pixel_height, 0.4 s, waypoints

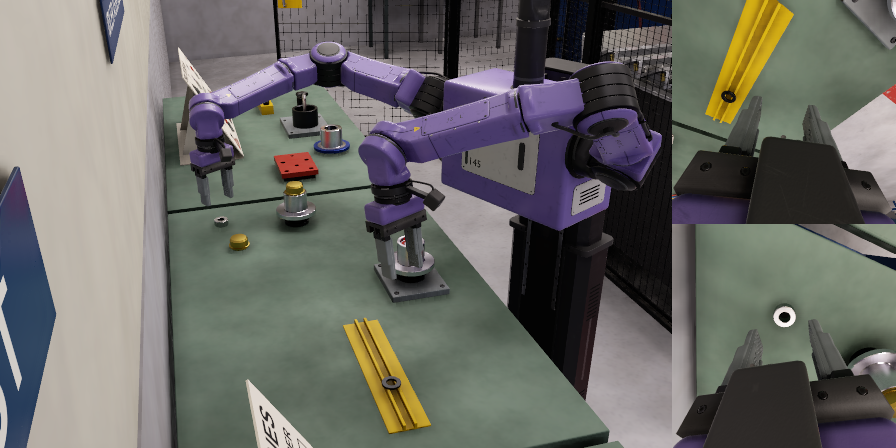R -315 689 1581, 1 100 0, 73 0 68, 55. L 92 612 1076, 11 99 -11, 81 -3 59, 50. Base. Camera 766, -2 44 90, 100 4 0

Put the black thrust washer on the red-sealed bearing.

R216195077 L392332108514542510500 B500500500
